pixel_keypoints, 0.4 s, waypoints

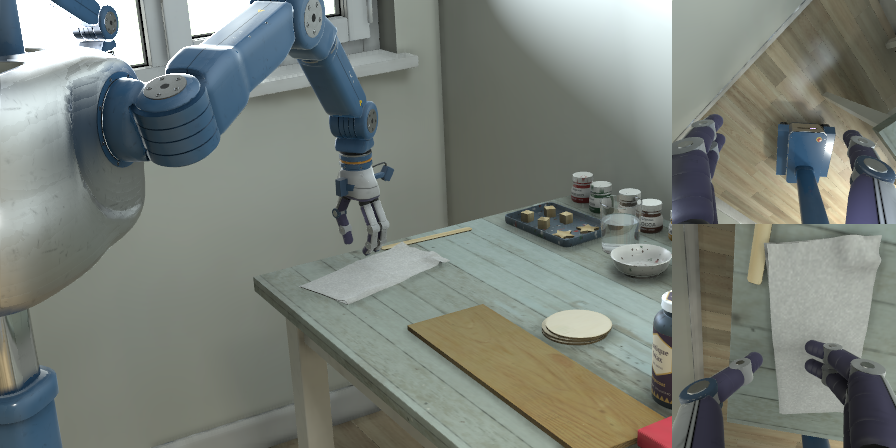R 44 32 1978, 5 93 36, 65 24 -72, 46, tips 0 -32 145, 12 31 147, -12 31 147. L -442 -163 2103, 7 94 34, 95 4 -32, 126, tips 0 75 145, 12 -74 147, -12 -74 147. Camera 759, -8 -94 -34

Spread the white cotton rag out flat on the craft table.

R522453506514537505536550507t500502500i500499500m500499500 L268287500310377500245375500
